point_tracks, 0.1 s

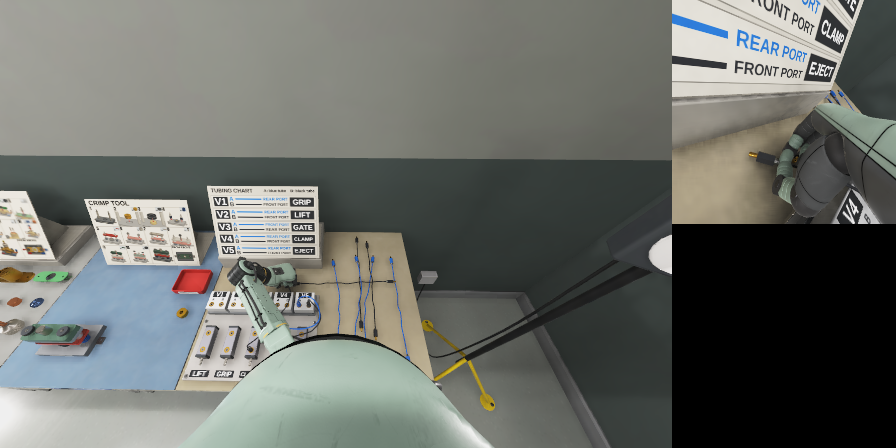R -212 251 970, 0 66 75, 85 -40 36, 0, tips 23 48 128, 26 59 129, 8 52 85, -13 49 76. Base. Head 0 49. Camera 903, 0 -66 -75
0: (280.0, 267.8, 0.880)
1: (282.8, 283.5, 0.966)
2: (287.2, 281.2, 0.973)
3: (0.023, 0.048, 0.128)
4: (0.026, 0.059, 0.129)
5: (0.008, 0.052, 0.085)
6: (-0.013, 0.049, 0.076)
base: (0.000, 0.000, 0.000)
head: (0.001, 0.851)

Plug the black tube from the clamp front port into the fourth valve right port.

0: (279.1, 266.4, 0.870)
1: (282.0, 282.4, 0.957)
2: (286.5, 280.1, 0.964)
3: (0.024, 0.060, 0.122)
4: (0.028, 0.048, 0.122)
5: (0.008, 0.052, 0.082)
6: (-0.013, 0.049, 0.073)
